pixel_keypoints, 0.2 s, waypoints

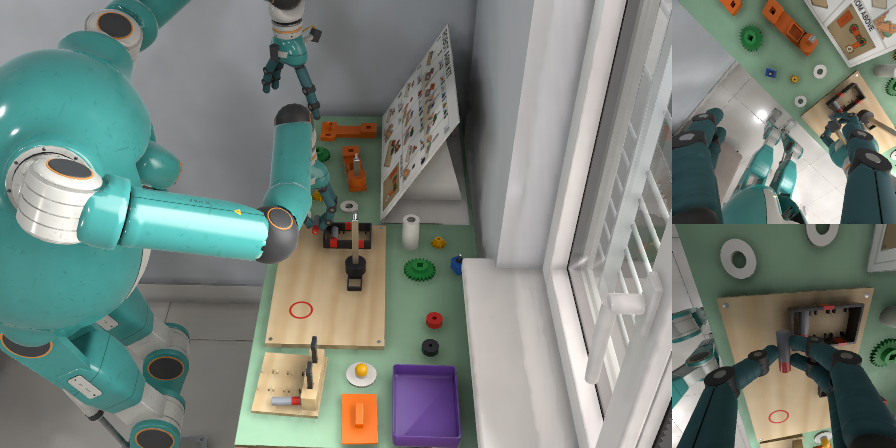R -42 -6 1626, 16 79 60, 99 -8 -15, 10, tips 0 -14 145, 12 13 146, -12 13 146. L -90 -259 1631, 3 76 65, 65 48 -59, 126, tips 0 75 145, 12 -74 147, -12 -74 147. Base. Camera 1114, -3 -76 -65

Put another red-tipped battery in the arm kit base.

R479420509498493501507488500t500508497i500494498m500494498 L452233500478332500434292500i500500500m500500500 B500501500
